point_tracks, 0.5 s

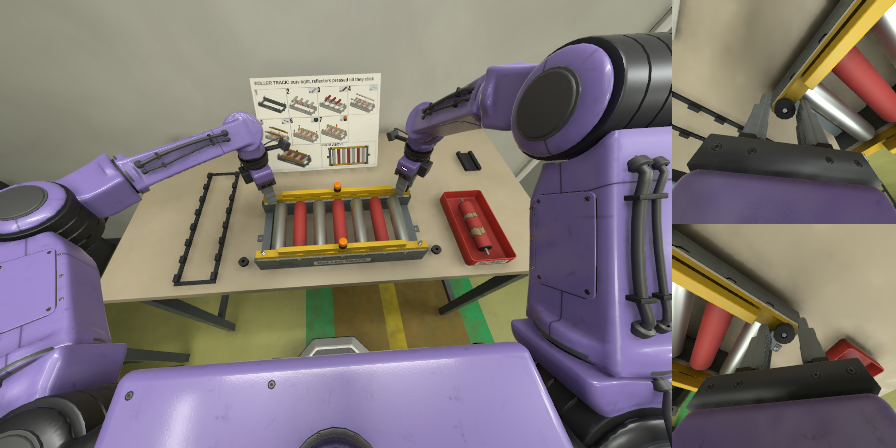R 208 -113 683, 0 54 84, 66 -63 41, 38. L -201 -90 667, 0 54 84, 50 73 -47, 38. Base. Head -4 57. Camera 612, 0 -54 -84
0: (414.8, 154.3, 0.582)
1: (397.9, 191.3, 0.671)
2: (408.1, 180.6, 0.695)
10: (255.3, 161.9, 0.566)
11: (271.1, 199.5, 0.654)
12: (264.0, 186.6, 0.681)
base: (0.000, 0.000, 0.000)
head: (-0.065, 1.000)

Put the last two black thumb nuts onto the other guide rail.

0: (421.1, 147.0, 0.553)
1: (404.9, 187.7, 0.640)
2: (410.7, 174.6, 0.668)
10: (249.7, 155.1, 0.537)
11: (269.6, 194.0, 0.627)
12: (257.3, 183.4, 0.649)
base: (0.000, 0.000, -0.001)
